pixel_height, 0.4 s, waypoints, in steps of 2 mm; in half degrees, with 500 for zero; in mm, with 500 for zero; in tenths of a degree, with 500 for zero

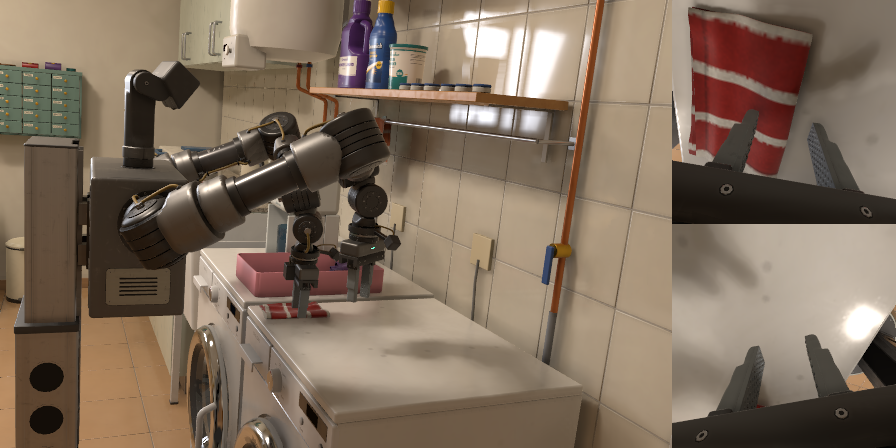R 83 402 1373, 0 100 0, -57 0 -82, 41. L -48 495 1531, -3 100 9, 30 9 -95, 49. Base. Camera 1375, 2 18 98, 100 -8 0

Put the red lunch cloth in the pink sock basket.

R358293487 L298312433501500500500 B500500500
